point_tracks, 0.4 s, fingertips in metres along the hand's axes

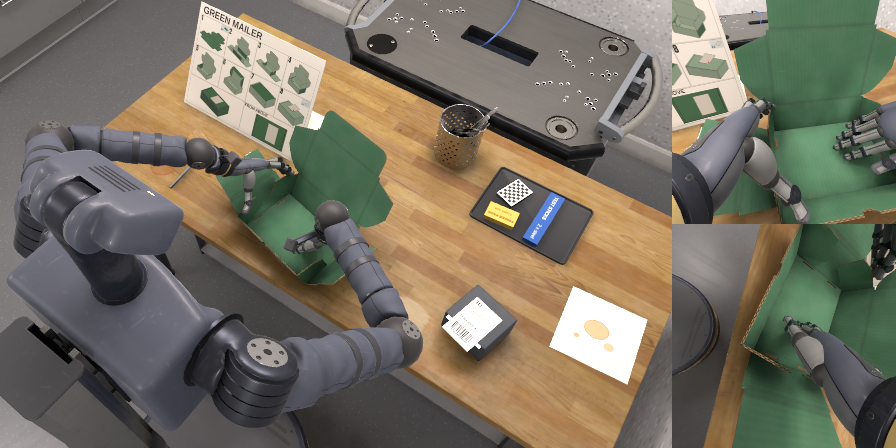R -26 104 1465, 24 79 57, -49 -41 77, 30, tips 56 104 74, 27 141 100, 5 157 98, -18 145 98, -39 119 90. L -165 -71 1525, 40 79 47, -61 61 -50, 96, tips 15 37 106, 21 -130 107, 4 -131 107, -12 -130 104, -31 -125 83. Base. Camera 2063, 0 -55 -83
0: (311.3, 227.0, 1.397)
1: (329.1, 270.7, 1.445)
2: (319.2, 261.1, 1.484)
3 thumb: (0.056, 0.104, 0.074)
4 index: (0.027, 0.141, 0.100)
5 middle: (0.005, 0.157, 0.098)
6 ring: (-0.018, 0.145, 0.098)
7 little: (-0.039, 0.119, 0.090)
10: (247.6, 154.8, 1.468)
11: (254.2, 208.4, 1.495)
12: (284.8, 181.5, 1.554)
13 thumb: (0.015, 0.037, 0.106)
14 index: (0.021, -0.130, 0.107)
15 middle: (0.004, -0.131, 0.107)
16 ring: (-0.012, -0.130, 0.104)
17 little: (-0.031, -0.125, 0.083)
base: (0.000, 0.000, 0.000)

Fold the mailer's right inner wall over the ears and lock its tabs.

0: (311.0, 228.7, 1.407)
1: (328.1, 271.7, 1.455)
2: (321.5, 265.8, 1.483)
4 index: (0.027, 0.144, 0.096)
5 middle: (0.004, 0.147, 0.109)
7 little: (-0.040, 0.123, 0.085)
10: (248.2, 158.1, 1.480)
11: (250.6, 212.0, 1.498)
12: (283.0, 188.6, 1.562)
13 thumb: (0.015, 0.036, 0.106)
15 middle: (0.004, -0.131, 0.108)
16 ring: (-0.013, -0.130, 0.104)
17 little: (-0.030, -0.125, 0.083)
